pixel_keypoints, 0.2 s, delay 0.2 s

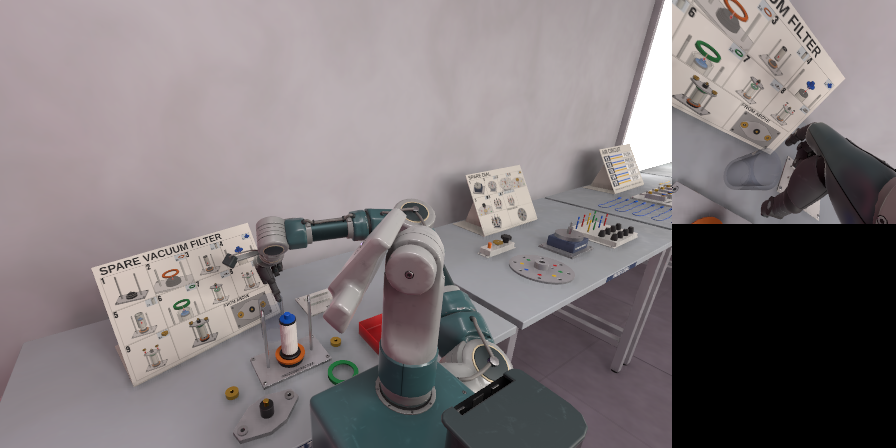R -177 175 928, 16 89 43, -51 -30 80, 59, tips 15 -4 125, 15 98 125, 7 44 74, -10 40 66, -22 39 60. Base. Camera 657, -2 -93 -37

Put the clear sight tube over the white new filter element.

R423546509440611510429591509t500500500i500500499m500500500r500500500l500500500 B500500500
